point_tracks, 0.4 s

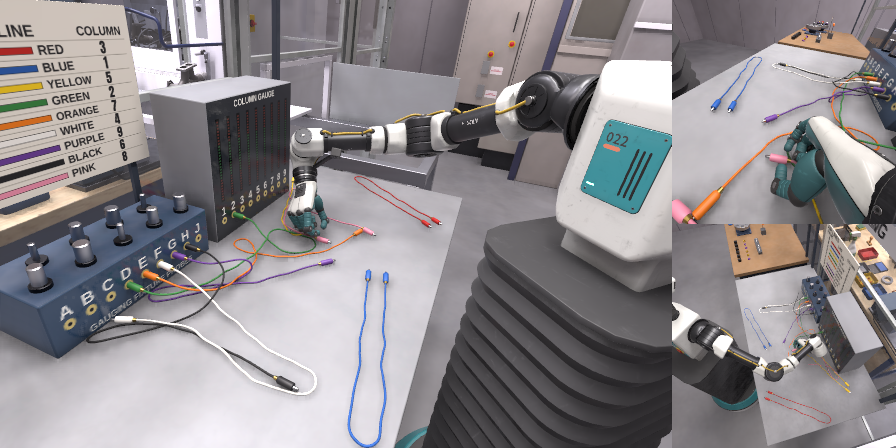R -37 24 970, 39 88 27, -38 42 -82, 11, tips 18 29 107, 18 65 108, 7 43 74, -10 40 66, -21 39 60. Base. Camera 515, 8 -87 -48
0: (301.0, 190.3, 0.937)
1: (322.9, 229.9, 0.982)
2: (317.9, 235.1, 0.957)
3: (0.018, 0.029, 0.107)
4: (0.018, 0.065, 0.108)
5: (0.007, 0.043, 0.074)
6: (-0.010, 0.040, 0.066)
7: (-0.021, 0.039, 0.060)
base: (0.000, 0.000, 0.000)

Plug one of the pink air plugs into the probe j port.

0: (306.6, 203.6, 0.935)
1: (328.6, 241.4, 0.985)
2: (325.0, 247.2, 0.959)
5: (0.007, 0.044, 0.074)
7: (-0.021, 0.039, 0.059)
